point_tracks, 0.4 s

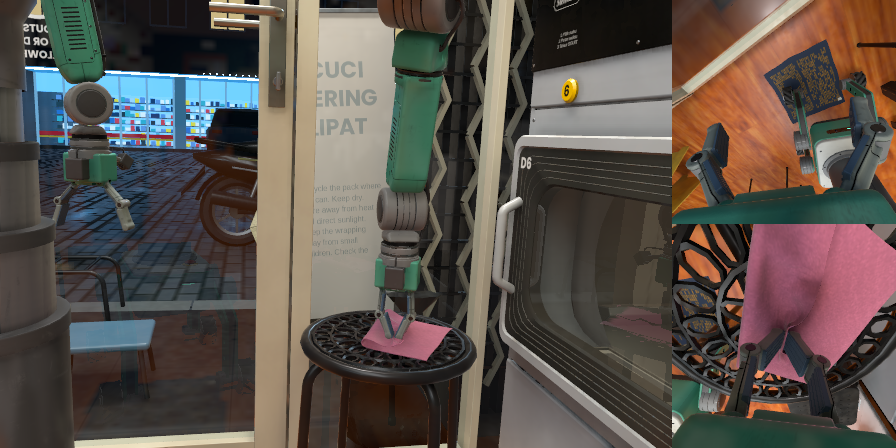R 102 189 941, -4 99 16, 97 8 -24, 3. L -435 7 965, -4 99 16, 98 6 -17, 116. Base. Camera 811, 4 -99 -16
0: (397.4, 264.2, 0.922)
1: (386.9, 330.2, 0.944)
2: (400.3, 331.9, 0.938)
10: (89.4, 159.6, 0.945)
11: (126.8, 229.4, 0.953)
12: (57.8, 224.5, 0.976)
base: (0.000, 0.000, 0.000)

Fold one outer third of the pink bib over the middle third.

0: (395.8, 264.2, 0.922)
1: (386.4, 330.3, 0.944)
2: (397.7, 331.7, 0.939)
10: (89.4, 159.6, 0.945)
11: (126.9, 229.4, 0.953)
12: (57.9, 224.5, 0.976)
